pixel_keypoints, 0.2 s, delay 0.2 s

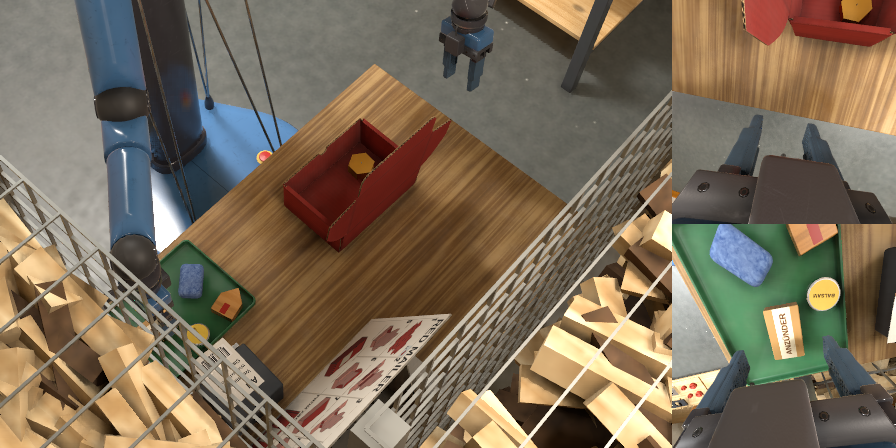R -336 162 1765, -3 48 88, 69 64 -33, 90. L 250 -293 1926, -1 70 71, -71 -50 49, 50. Base. Camera 2503, 4 -48 -87

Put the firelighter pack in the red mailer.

R308592503301607502334659505 L630204500610268500637291500 B500500500
